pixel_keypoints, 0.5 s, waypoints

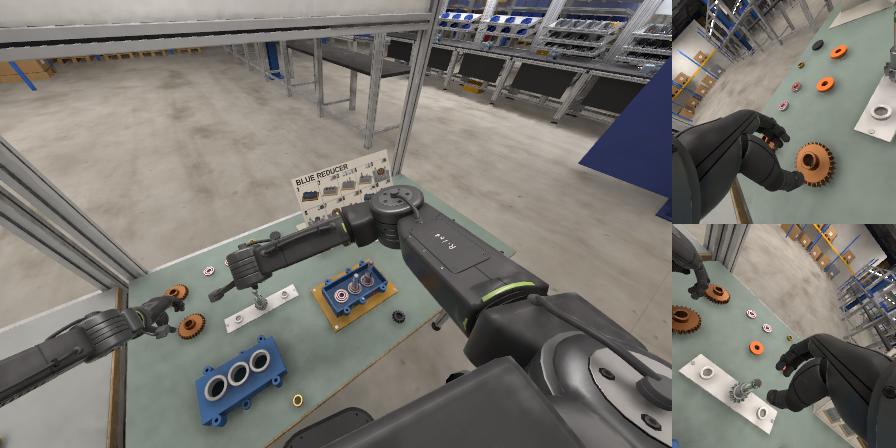R -223 151 600, 1 70 71, -53 -60 60, 27, tips 13 19 105, 20 59 105, 5 59 106, -9 34 55, -18 33 50. L -433 255 605, 0 70 72, 17 71 -69, 42, tips 13 -12 105, 20 -67 105, 5 -67 105, -9 -34 55, -18 -33 50. Base. Head -20 45. Camera 1563, 0 -70 -71

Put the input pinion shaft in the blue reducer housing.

R403560551420605550414582552t500500500i500500500r500501499l500500500 L311592537334638538339611526t500500500i500500500r500500500l501500499 B500500500
